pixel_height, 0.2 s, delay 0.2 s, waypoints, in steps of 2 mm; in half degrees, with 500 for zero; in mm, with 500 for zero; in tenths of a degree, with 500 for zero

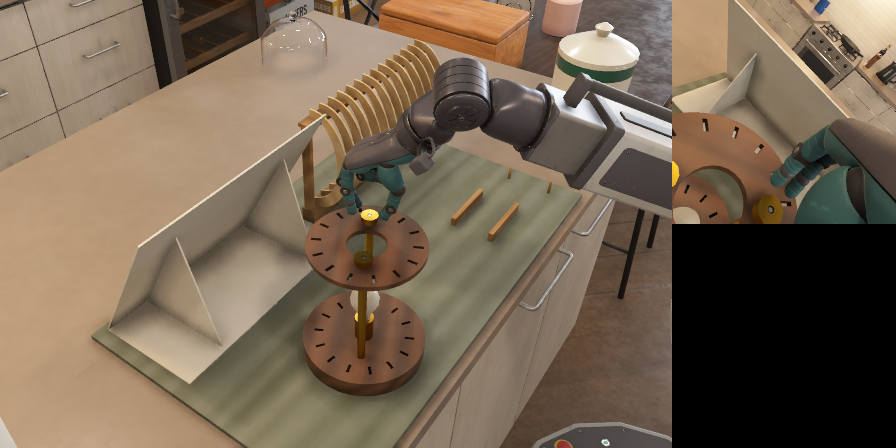R 44 594 757, 1 100 0, -90 1 44, 32, tips 15 24 122, 24 71 123, 6 71 123, -9 31 78, -18 32 70. Base. Camera 1776, 0 64 77, 100 1 0

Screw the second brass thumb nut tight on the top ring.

R368211587500499500501t500500500i500499500m500500500r500500500l500500500 B500500500
